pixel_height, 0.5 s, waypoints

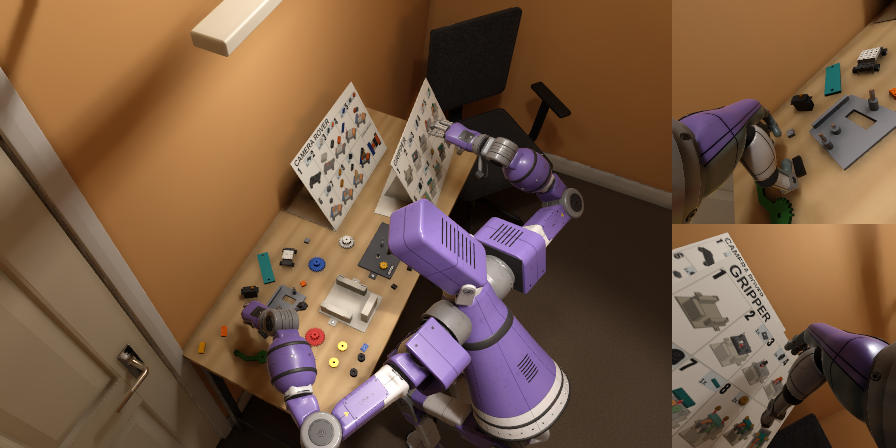R 325 1256 1209, -20 77 61, -79 -49 37, 96, tips 15 -12 123, 21 106 124, 4 106 125, -13 107 122. L -244 1440 673, -8 100 4, 76 8 -64, 24, tips 16 -19 107, 16 -74 108, 6 -43 74, -10 -40 66. Base. Camera 1495, -1 82 58, 100 2 0

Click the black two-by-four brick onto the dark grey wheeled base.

R445140240500500500500t500500500i500500500m500500500r500500500 L259334022496506491501t500500501i500500500m500500500r500500499 B500500500
